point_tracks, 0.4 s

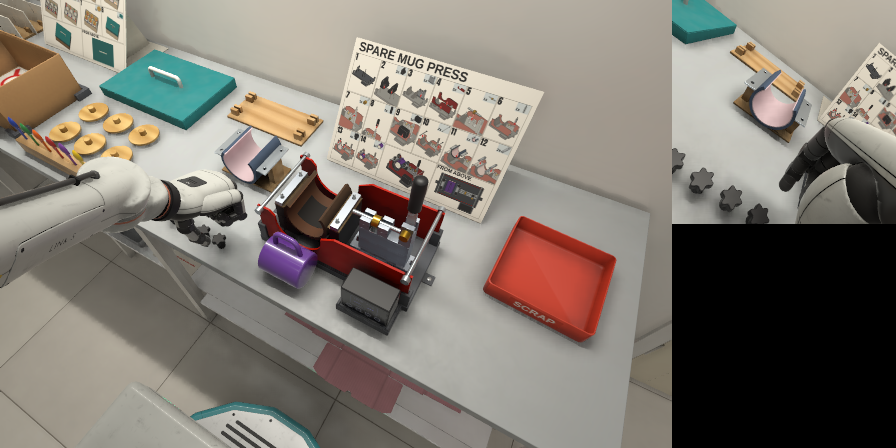R -254 5 807, 1 58 82, 50 -71 50, 29, tips 21 31 177, 21 102 178, 9 62 106, -14 57 94, -30 56 85. Base. Camera 730, -2 -58 -81
0: (197.0, 188.2, 0.709)
1: (206.8, 233.8, 0.795)
2: (222.0, 217.1, 0.819)
3: (0.021, 0.031, 0.177)
4: (0.021, 0.102, 0.178)
5: (0.009, 0.062, 0.106)
6: (-0.014, 0.057, 0.094)
7: (-0.030, 0.056, 0.085)
base: (0.000, 0.000, 0.000)

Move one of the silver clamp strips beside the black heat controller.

0: (209.8, 156.3, 0.636)
1: (216.7, 212.9, 0.718)
2: (237.4, 190.8, 0.749)
3: (0.021, 0.020, 0.177)
4: (0.021, 0.112, 0.178)
7: (-0.031, 0.056, 0.084)
